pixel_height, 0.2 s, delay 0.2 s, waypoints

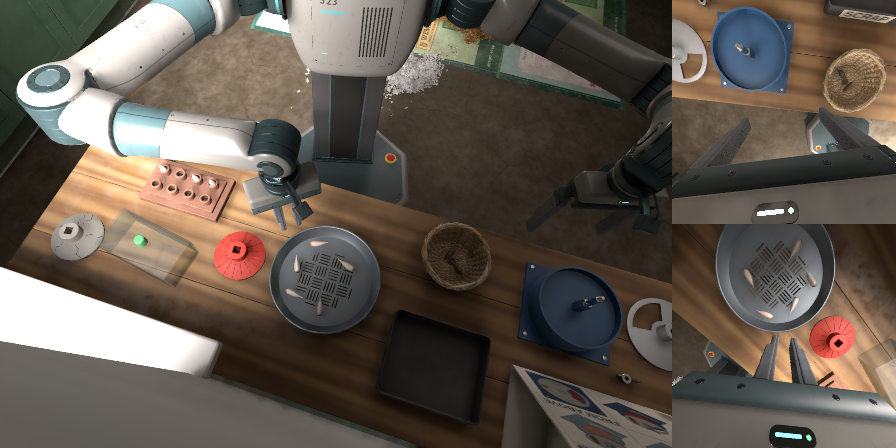R -79 753 339, 0 100 -1, -93 0 -36, 21. L 471 692 307, 0 100 0, -100 0 4, 128. Base. Camera 851, 2 91 40, 100 -2 0

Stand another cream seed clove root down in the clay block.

R321236095473473486500 L566225158500500500500 B500501500
